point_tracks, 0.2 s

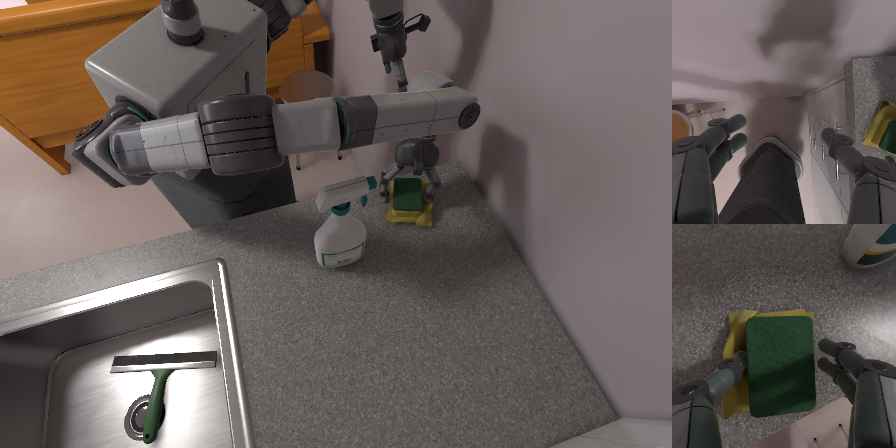R 165 -65 779, -7 76 65, -99 -12 3, 75, tips 0 -46 146, 12 45 147, -12 45 147. L 149 -347 795, 28 38 88, 18 88 -44, 82, tips 0 50 146, 12 -49 147, -12 -49 147. Camera 1602, -1 -47 -88
0: (416.7, 149.6, 0.702)
1: (425.0, 197.9, 0.778)
2: (385.0, 193.2, 0.781)
3: (0.000, -0.046, 0.146)
4: (0.012, 0.045, 0.147)
5: (-0.012, 0.045, 0.147)
10: (390.0, 34.6, 0.689)
11: (402.3, 93.8, 0.772)
12: (391.3, 64.7, 0.817)
13: (0.000, 0.050, 0.146)
14: (0.012, -0.049, 0.147)
15: (-0.012, -0.049, 0.147)

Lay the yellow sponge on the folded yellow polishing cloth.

0: (416.7, 149.3, 0.701)
1: (424.9, 197.7, 0.777)
2: (385.0, 193.0, 0.780)
5: (-0.012, 0.046, 0.147)
10: (390.0, 34.7, 0.689)
11: (402.4, 93.8, 0.772)
12: (391.4, 64.7, 0.817)
13: (0.000, 0.051, 0.146)
